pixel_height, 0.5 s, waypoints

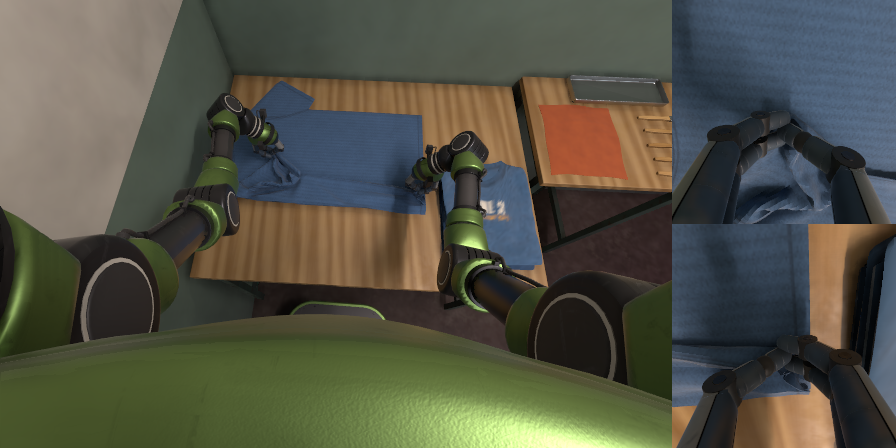R 265 884 448, 0 100 1, 100 0 -6, 0, tips 0 -2 140, 12 2 143, -12 6 144. L -216 872 575, 1 99 13, 100 -1 -5, 0, tips 0 2 141, 12 -3 144, -12 -4 144. Base. Camera 913, 0 94 35, 100 0 0

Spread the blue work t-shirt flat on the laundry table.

R417188022499500500500t500514492i500489494m500486494 L272153024500500500500t500486491i500514493m500515492 B500500500
